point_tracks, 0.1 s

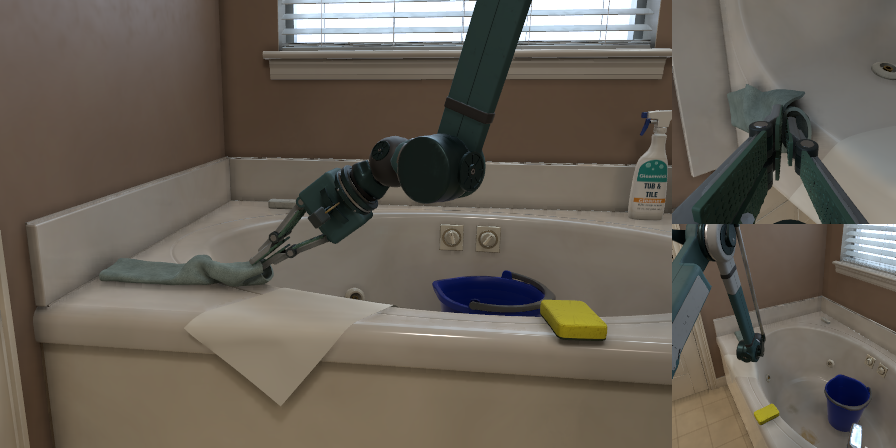R -127 61 1049, -74 54 40, 59 81 0, 4. Camera 847, 0 -97 -23
0: (313.4, 220.8, 1.001)
1: (263.2, 250.3, 1.049)
2: (270.8, 260.7, 1.049)

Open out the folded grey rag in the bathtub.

0: (320.8, 229.3, 1.002)
1: (270.7, 258.8, 1.051)
2: (277.4, 268.3, 1.050)
